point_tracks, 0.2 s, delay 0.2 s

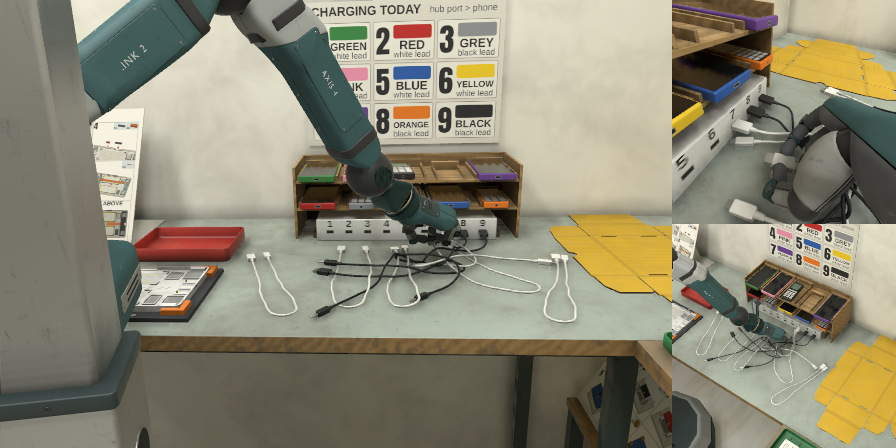R 179 38 1042, 6 63 77, 100 -1 -7, 4, tips 18 33 106, 19 60 108, 6 45 63. Base. Camera 1178, -3 -96 -29
0: (435.7, 201.0, 0.950)
1: (423.8, 243.6, 1.043)
2: (436.9, 243.5, 1.041)
3: (0.018, 0.033, 0.106)
4: (0.019, 0.060, 0.108)
5: (0.006, 0.045, 0.063)
base: (0.000, 0.000, 0.000)

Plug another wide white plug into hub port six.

0: (439.2, 203.0, 0.934)
1: (428.9, 245.8, 1.027)
2: (439.9, 245.9, 1.025)
3: (0.018, 0.041, 0.102)
4: (0.020, 0.050, 0.103)
